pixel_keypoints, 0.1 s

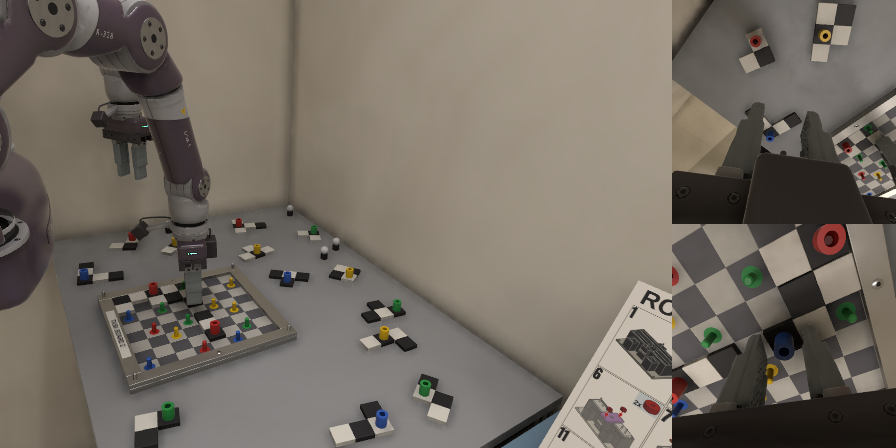R -279 133 923, -7 92 38, -32 -38 86, 34. L -455 -117 1054, -7 92 39, 93 20 -31, 36. Base. Camera 533, 7 -92 -39

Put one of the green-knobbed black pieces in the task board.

R355508494358603494357582494 L291340500 B500500500
